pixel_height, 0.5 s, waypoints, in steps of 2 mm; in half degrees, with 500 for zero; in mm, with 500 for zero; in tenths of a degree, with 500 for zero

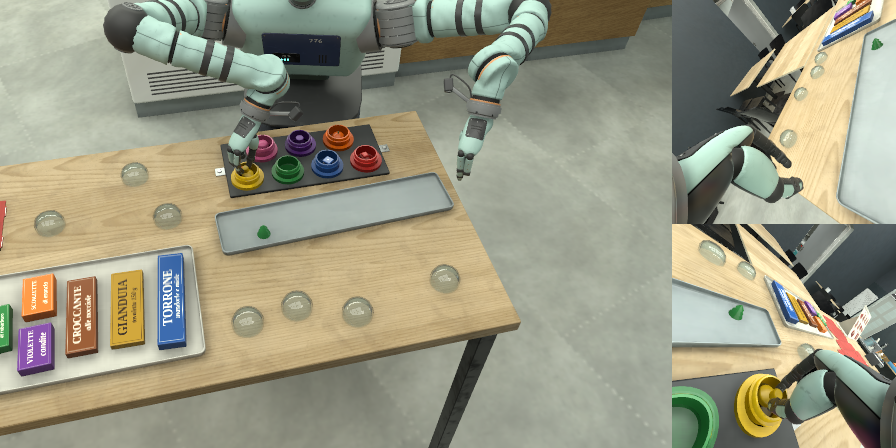R -162 979 999, 0 100 0, -65 0 -76, 2, tips 12 29 104, 13 51 106, 5 36 57. L 281 890 914, 0 100 0, 27 0 96, 8, tips 13 -25 105, 13 -54 106, 5 -37 62. Base. Camera 1822, 3 76 65, 100 -3 0

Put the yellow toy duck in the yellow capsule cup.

R244167420500500500498t500505499i501496499m500500500 L460169466500500500501t500500500i500500500m500500500
